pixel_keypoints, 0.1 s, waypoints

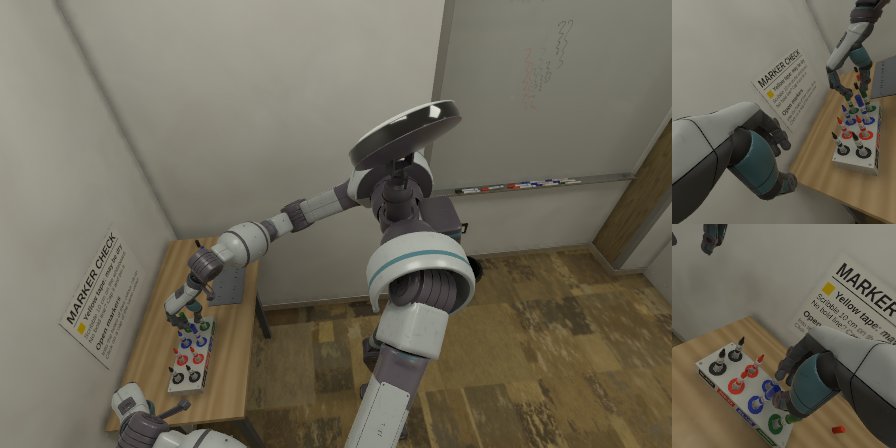R -505 335 1249, 3 73 68, -95 24 -22, 19, tips 22 36 154, 34 75 155, 9 77 155. L -523 498 977, -20 58 79, 74 62 -27, 40, tips 21 -28 153, 34 -88 154, 9 -88 154. Base. Camera 2056, -5 -72 -69

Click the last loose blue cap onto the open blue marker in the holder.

R343576548364603547345611543t500488500i500515500m500514499 L296759500314786499299759501t500500500i500501500m500501500 B499500500
